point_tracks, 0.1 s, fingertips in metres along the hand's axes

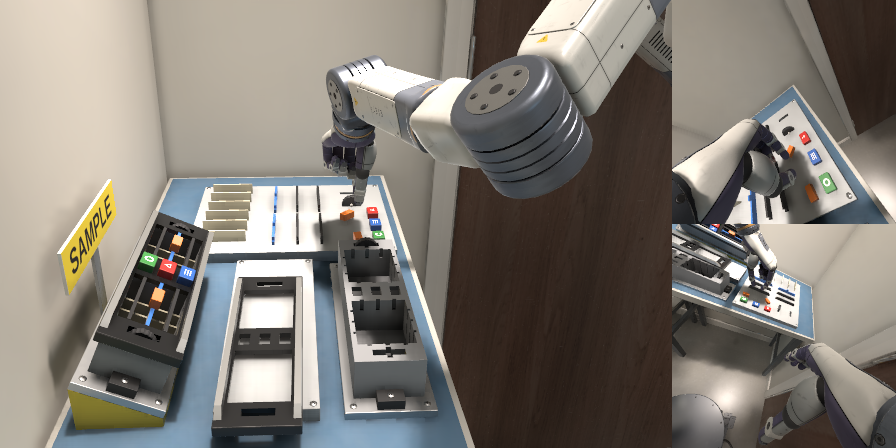R 357 -165 1110, 9 96 26, -97 2 24, 96, tips 15 -12 123, 21 106 124, 4 106 125, -13 107 122, -28 104 102. L 35 -50 1025, -1 90 44, 9 44 -89, 7, tips 15 -31 124, 16 -63 126, 7 -44 74, -10 -40 66, -22 -39 59. Base. Camera 470, 1 -90 -44
0: (542.9, 55.0, 1.078)
1: (578.8, 125.0, 1.096)
2: (508.0, 128.9, 1.124)
3 thumb: (0.015, -0.012, 0.123)
4 index: (0.021, 0.106, 0.124)
5 middle: (0.004, 0.106, 0.125)
6 ring: (-0.013, 0.107, 0.122)
7 little: (-0.028, 0.104, 0.102)
10: (359.0, 118.0, 0.972)
11: (357.9, 194.7, 1.013)
12: (355.9, 187.9, 1.038)
13 thumb: (0.015, -0.031, 0.124)
14 index: (0.016, -0.063, 0.126)
15 middle: (0.007, -0.044, 0.074)
16 ring: (-0.010, -0.040, 0.066)
17 little: (-0.022, -0.039, 0.059)
base: (0.000, 0.000, 0.000)

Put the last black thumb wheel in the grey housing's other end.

0: (543.0, 55.0, 1.079)
1: (578.9, 125.0, 1.096)
2: (508.1, 128.9, 1.124)
10: (355.0, 114.0, 1.026)
11: (354.1, 187.0, 1.067)
12: (352.6, 180.7, 1.092)
14 index: (0.016, -0.062, 0.126)
17 little: (-0.021, -0.039, 0.059)
